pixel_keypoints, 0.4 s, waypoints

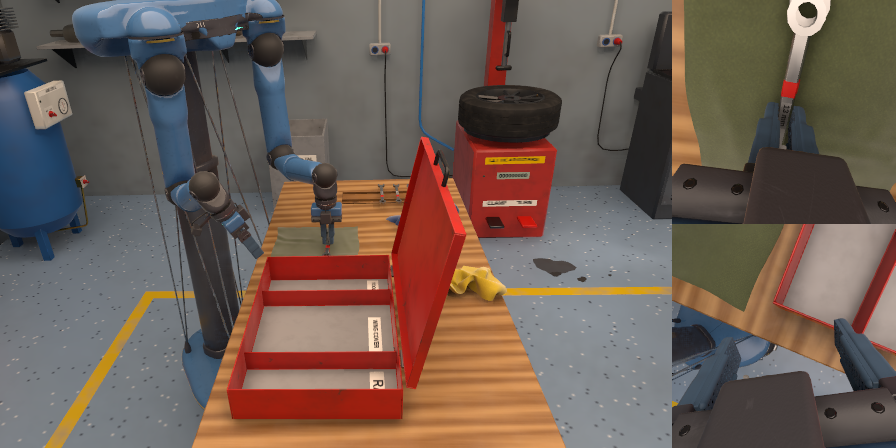R -237 58 1426, 42 69 59, 50 37 -78, 94. L -25 49 1670, 4 89 46, -100 1 7, 13. Base. Camera 834, -4 -89 -45

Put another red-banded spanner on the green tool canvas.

R391485500 L489474502487524501494524502 B500500500
